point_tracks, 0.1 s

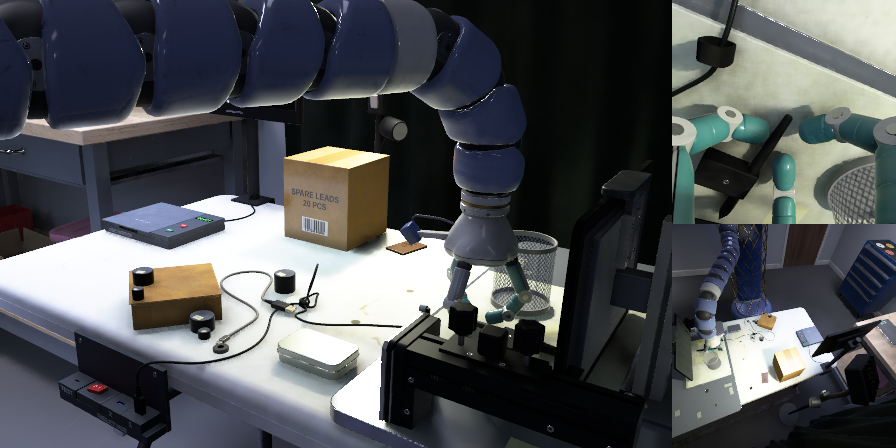R 183 128 829, -2 95 30, 67 -21 71, 26, tips 0 -21 133, 18 10 133, -18 11 133. Camera 392, 2 -95 -31
0: (481.1, 233.5, 0.793)
1: (464.1, 325.3, 0.813)
2: (481.9, 314.1, 0.846)
3: (0.000, -0.021, 0.133)
4: (0.018, 0.010, 0.133)
5: (-0.018, 0.011, 0.133)

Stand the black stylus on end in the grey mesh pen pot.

0: (480.0, 240.2, 0.794)
1: (463.3, 331.7, 0.814)
2: (481.0, 320.2, 0.847)
5: (-0.019, 0.011, 0.132)
